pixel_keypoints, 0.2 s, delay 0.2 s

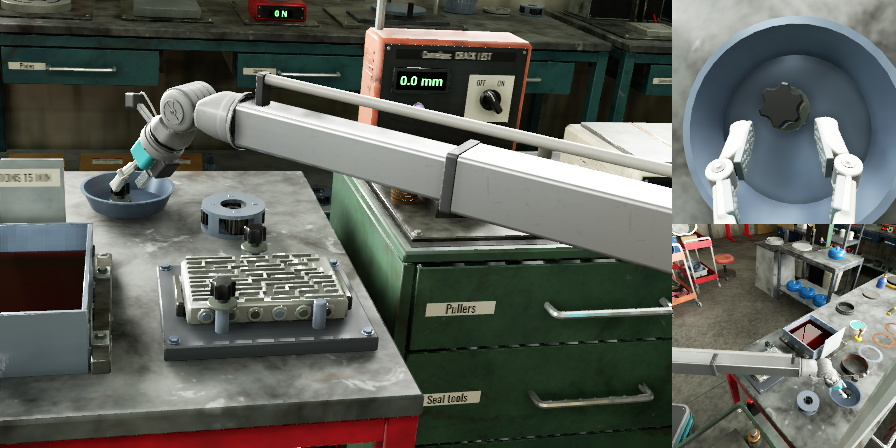R -333 -66 1441, -60 55 58, 62 -14 77, 39. Camera 549, 8 -92 -39

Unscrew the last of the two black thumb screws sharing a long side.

R330327487
